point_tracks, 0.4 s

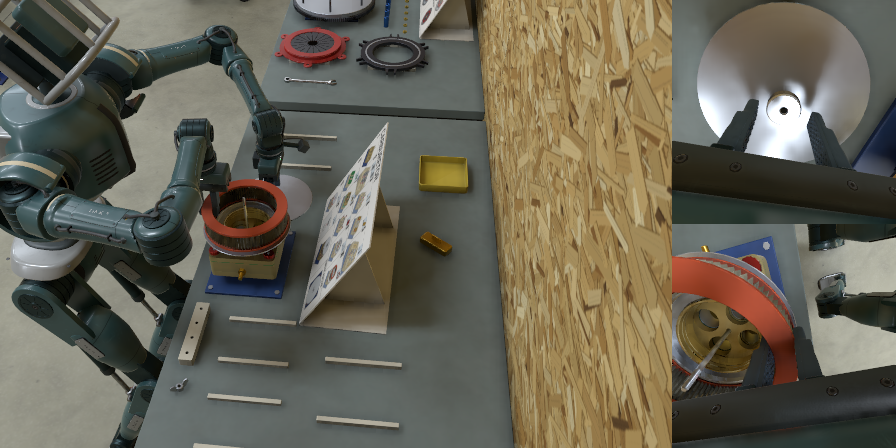R -287 -34 1551, 1 73 69, -99 -7 8, 21. L -163 -91 1804, 1 73 68, -10 68 -73, 55. Base. Camera 2019, -1 -73 -68
0: (200.7, 166.4, 1.469)
1: (217.1, 208.6, 1.549)
2: (199.1, 207.3, 1.553)
10: (269.5, 151.9, 1.722)
11: (270.6, 197.8, 1.776)
12: (275.4, 179.4, 1.831)
base: (0.000, 0.000, 0.000)

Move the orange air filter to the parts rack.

0: (199.1, 161.7, 1.459)
1: (215.0, 204.3, 1.540)
2: (199.2, 203.3, 1.543)
10: (266.3, 137.6, 1.692)
11: (267.4, 184.7, 1.747)
12: (272.4, 166.4, 1.801)
